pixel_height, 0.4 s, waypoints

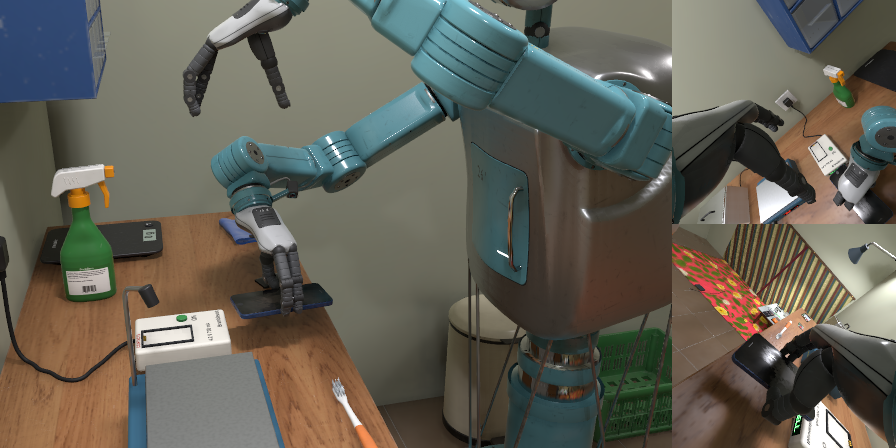R -79 486 959, 8 98 -19, 40 -20 -89, 63, tips 17 12 109, 22 90 128, 3 90 127. L -127 191 943, 0 100 0, 97 0 25, 96, tips 15 12 123, 21 -106 124, 4 -106 125. Camera 548, 0 36 93, 100 0 0

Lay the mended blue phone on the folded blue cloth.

R268264065501549499485t499505497i500489500m500488499 L239101357
